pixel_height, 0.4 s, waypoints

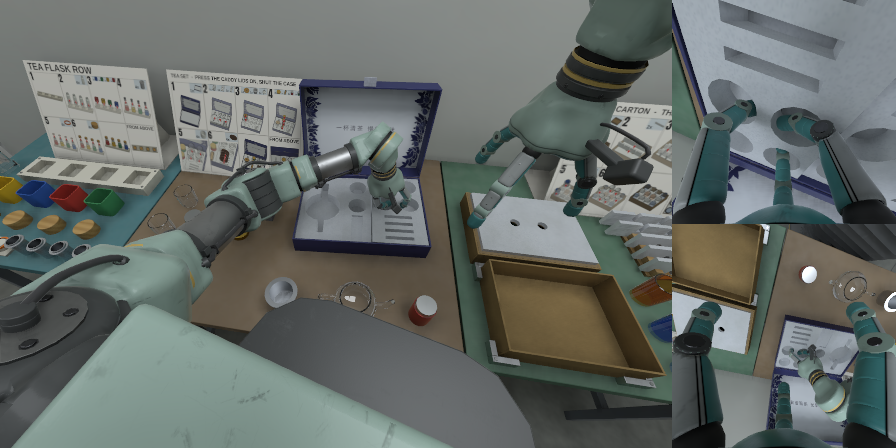R 252 278 270, 0 100 0, -93 0 37, 142, tips 0 -82 147, 71 41 147, -71 41 147. L 150 568 507, 24 96 17, -72 29 -63, 31, tips 0 -1 142, 29 -19 150, -29 -19 150. Base. Head 22 52. Camera 608, 0 80 61, 100 0 0

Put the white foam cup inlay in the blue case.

R509191331500500500500 L387206026500500500485t500492494i491507497m509507497 B500500500 E501500
